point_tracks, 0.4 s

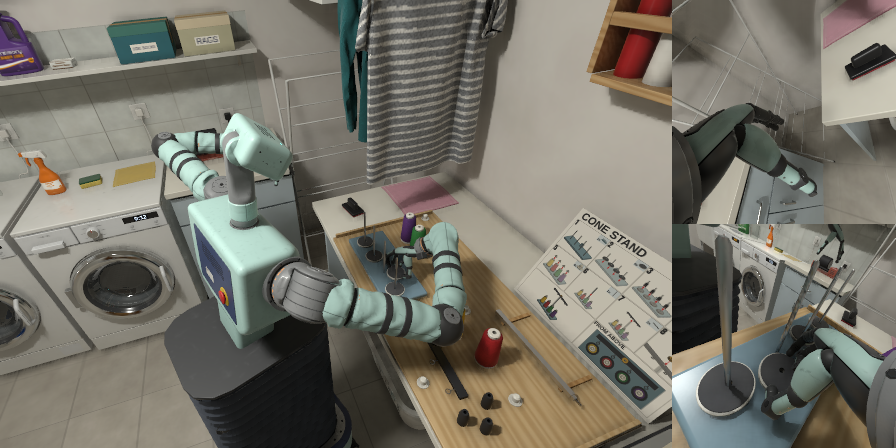R 185 153 1135, -28 90 35, -62 -44 65, 32, tips 13 8 93, 13 69 93, 5 37 59. L -202 -181 1426, 6 80 60, -54 53 -65, 81, tips 13 10 103, 18 -89 104, 3 -90 105. Base. Camera 861, -6 -80 -60
0: (407.6, 238.1, 1.094)
1: (400.4, 276.4, 1.118)
2: (388.3, 267.6, 1.152)
3: (0.013, 0.008, 0.093)
4: (0.013, 0.069, 0.093)
5: (0.005, 0.037, 0.059)
10: (278.9, 148.8, 1.354)
11: (275.2, 182.8, 1.394)
12: (291.5, 171.3, 1.459)
13: (0.013, 0.010, 0.103)
14: (0.018, -0.089, 0.104)
15: (0.003, -0.090, 0.105)
base: (0.000, 0.000, 0.000)

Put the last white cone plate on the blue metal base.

0: (408.4, 226.6, 1.066)
1: (399.2, 264.8, 1.096)
2: (390.3, 258.6, 1.120)
3: (0.014, 0.016, 0.092)
4: (0.013, 0.062, 0.091)
5: (0.005, 0.037, 0.058)
10: (278.8, 148.8, 1.354)
11: (275.1, 182.8, 1.394)
12: (291.4, 171.3, 1.459)
